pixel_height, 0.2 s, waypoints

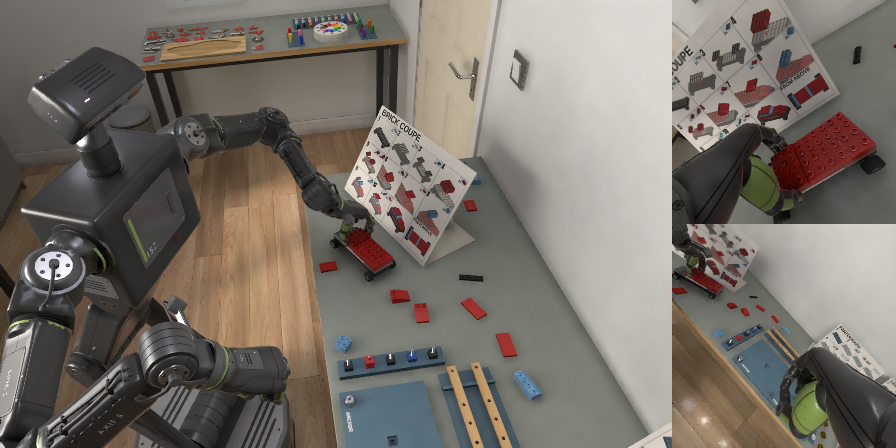R -148 739 416, 0 100 0, 92 0 39, 0, tips 17 41 106, 20 50 107, 6 44 64, -10 43 57, -22 42 52. L 8 999 1033, 0 100 -1, -81 0 -59, 57, tips 15 -11 125, 23 -83 125, 6 -83 125, -10 -43 56, -22 -42 51. Base. Camera 1061, -3 68 74, 100 5 0

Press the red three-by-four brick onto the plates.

R266391322500499500501t504520485i504482485m500500500r500500500l500500500 L356238054501500500486t504453485i499526495m499524494r500500500l501501501 B500500500
